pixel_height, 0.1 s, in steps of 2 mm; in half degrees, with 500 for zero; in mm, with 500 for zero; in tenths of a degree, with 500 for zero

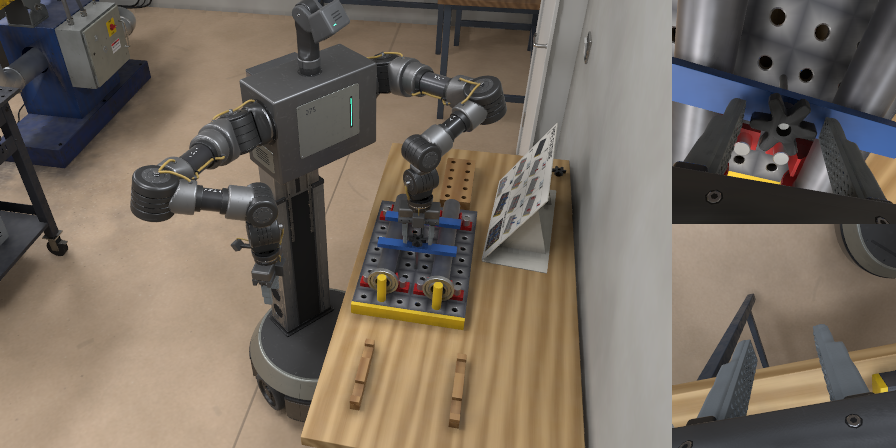R -207 1222 1204, 0 100 0, 23 0 97, 46. L 190 1238 1415, 0 100 -1, 99 -1 -16, 59. Base. Camera 2238, -2 64 77, 100 3 0

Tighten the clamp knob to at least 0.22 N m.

R270291508 L416238500500500500460 B500500500
